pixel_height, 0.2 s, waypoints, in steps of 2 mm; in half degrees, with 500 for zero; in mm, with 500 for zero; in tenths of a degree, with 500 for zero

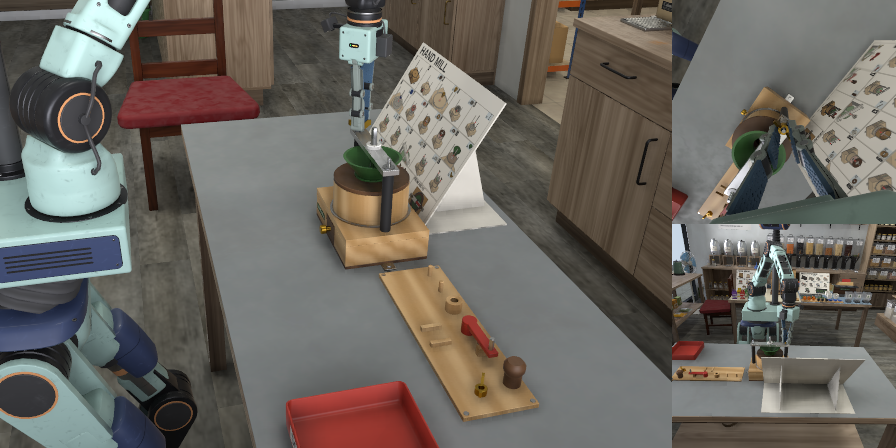R 58 507 1321, 0 100 -1, 40 0 92, 17. Base. Camera 1521, 1 49 87, 100 -2 0

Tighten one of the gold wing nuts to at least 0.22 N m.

R359116507501522500483 B500500500
